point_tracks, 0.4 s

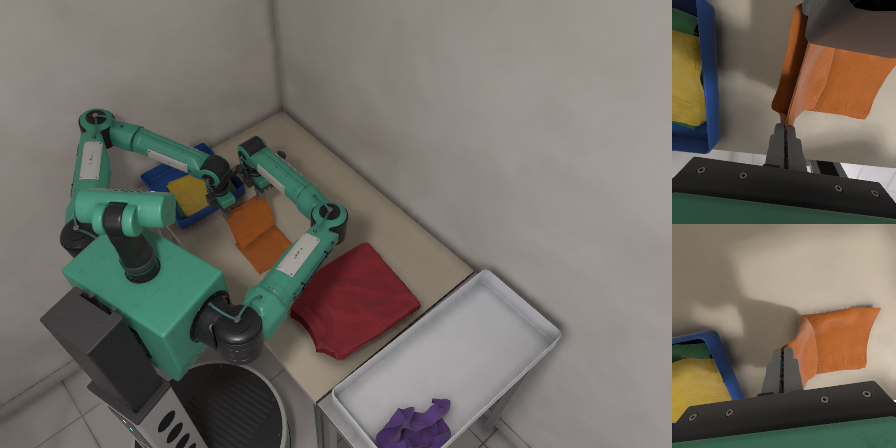R -253 -97 1854, 0 61 79, 63 62 -48, 2. L -360 -32 1812, 0 61 79, 61 62 -49, 2. Base. Camera 1543, 0 -61 -79
0: (255.3, 169.3, 1.759)
1: (257.7, 192.0, 1.859)
2: (261.3, 195.9, 1.849)
10: (218.7, 188.8, 1.718)
11: (226.6, 215.1, 1.807)
12: (223.2, 211.0, 1.818)
base: (0.000, 0.000, 0.000)

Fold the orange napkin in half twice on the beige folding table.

0: (252.7, 166.2, 1.763)
1: (255.0, 188.7, 1.864)
2: (259.1, 193.1, 1.852)
10: (216.0, 185.8, 1.723)
11: (223.8, 212.1, 1.812)
12: (220.6, 208.4, 1.822)
